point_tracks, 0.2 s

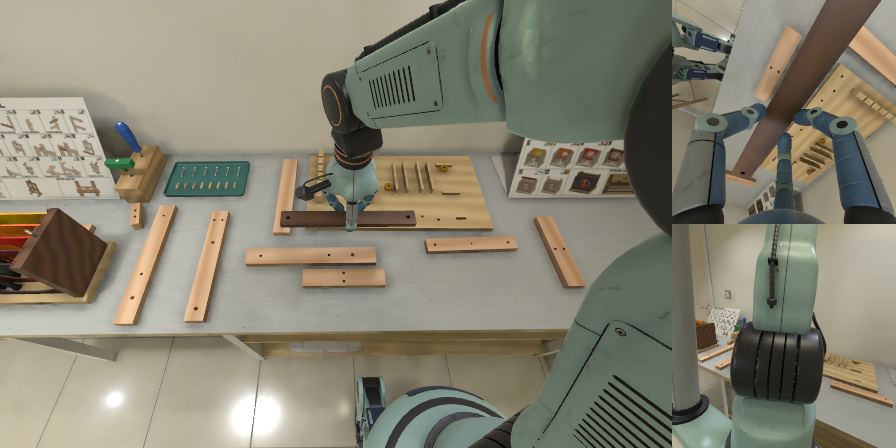R 26 -24 579, 0 55 84, -1 -84 55, 33, tips 0 -31 147, 17 11 146, -19 12 145. Base. Camera 742, 0 -54 -84
0: (351.3, 169.2, 0.479)
1: (348.7, 222.4, 0.565)
2: (347.7, 200.7, 0.594)
3: (0.000, -0.031, 0.147)
4: (0.017, 0.011, 0.146)
5: (-0.019, 0.012, 0.145)
base: (0.000, 0.000, 0.000)

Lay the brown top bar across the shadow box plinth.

0: (351.2, 169.3, 0.478)
1: (348.5, 219.2, 0.568)
2: (347.8, 203.8, 0.589)
3: (0.000, -0.019, 0.143)
4: (0.017, 0.003, 0.144)
5: (-0.020, 0.006, 0.144)
base: (-0.002, 0.022, -0.002)
